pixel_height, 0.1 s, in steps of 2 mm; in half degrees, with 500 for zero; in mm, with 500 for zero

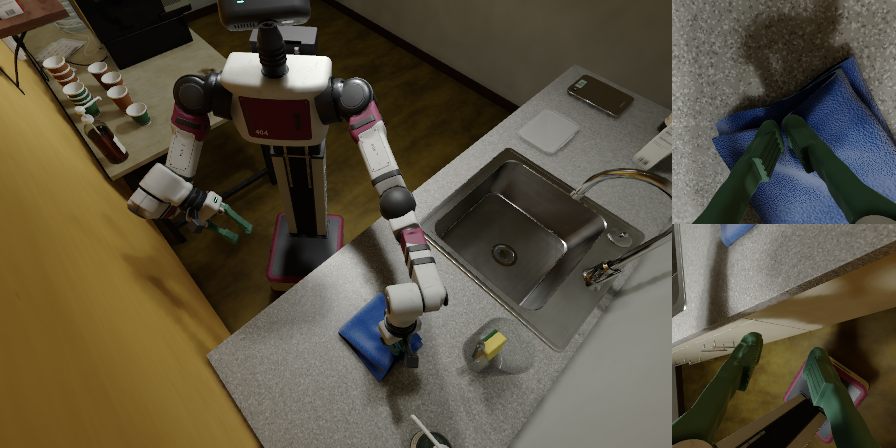R -239 714 402, 64 75 -19, -77 61 -17, 38. L 159 834 151, 10 97 -23, -91 0 -41, 3. Camera 1791, 1 86 51, 100 -1 0

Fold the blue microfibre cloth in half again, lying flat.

R238232538 L397345480500500500502
